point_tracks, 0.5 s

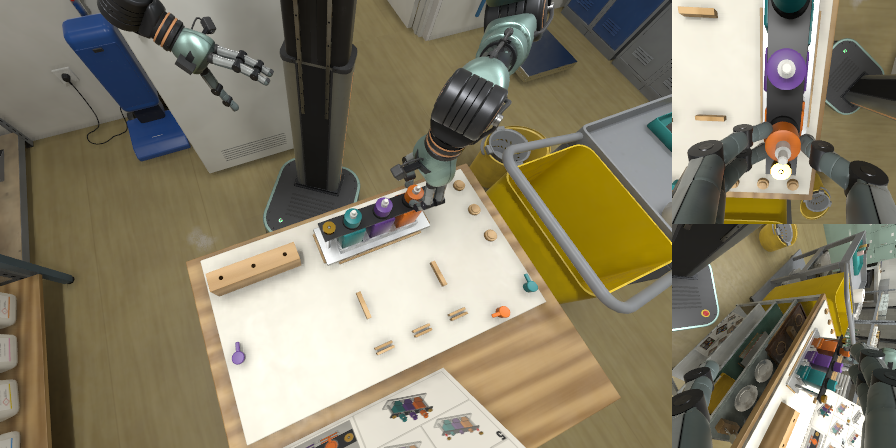R -190 -284 644, 71 40 58, 67 -12 -73, 126, tips 0 -75 146, 12 74 147, -12 74 147. L 159 -65 609, -5 39 92, -37 -86 34, 25, tips 0 22 145, 12 -19 147, -12 -20 146. Base. Camera 692, 5 -38 -92
0: (190.7, 48.7, 0.575)
1: (231.8, 104.1, 0.698)
2: (262.9, 73.5, 0.591)
3: (0.000, -0.075, 0.146)
4: (0.012, 0.074, 0.147)
5: (-0.012, 0.074, 0.147)
10: (435.1, 155.8, 0.498)
11: (408.7, 181.8, 0.616)
12: (419.0, 200.3, 0.601)
13: (0.000, 0.022, 0.145)
14: (0.012, -0.019, 0.147)
15: (-0.012, -0.020, 0.146)
base: (0.000, 0.000, 0.000)

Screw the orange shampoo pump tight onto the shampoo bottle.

0: (190.7, 48.6, 0.575)
1: (231.8, 104.1, 0.698)
2: (262.9, 73.5, 0.591)
10: (435.8, 155.9, 0.498)
11: (418.9, 186.1, 0.614)
12: (409.6, 195.1, 0.605)
13: (0.000, 0.007, 0.139)
14: (0.012, -0.010, 0.144)
15: (-0.012, -0.007, 0.142)
